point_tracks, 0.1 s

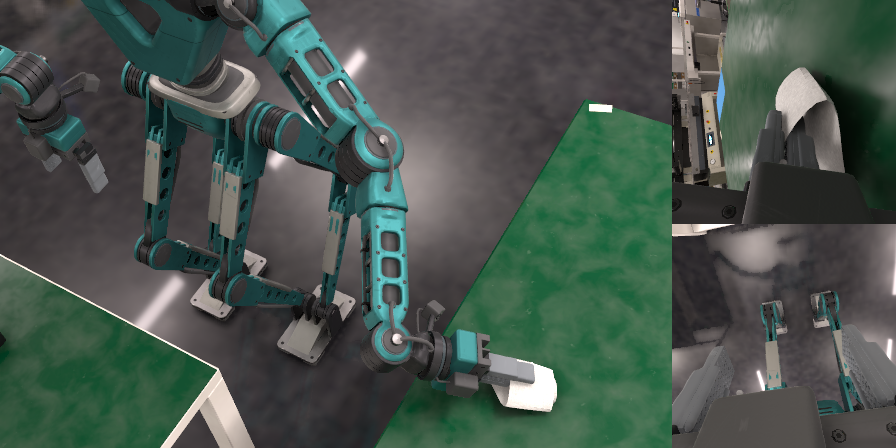R -426 -85 1498, 12 61 79, -84 -35 40, 94. L 267 217 1313, 95 22 22, -31 56 77, 6. Camera 1980, -12 -61 -79
0: (47.0, 119.6, 1.404)
1: (99.9, 182.4, 1.475)
2: (48.9, 159.3, 1.521)
10: (444.0, 358.8, 1.286)
11: (517.2, 378.8, 1.323)
12: (525.8, 370.8, 1.303)

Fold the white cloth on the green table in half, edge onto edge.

10: (442.1, 360.4, 1.285)
11: (516.2, 377.2, 1.322)
12: (522.7, 370.9, 1.306)
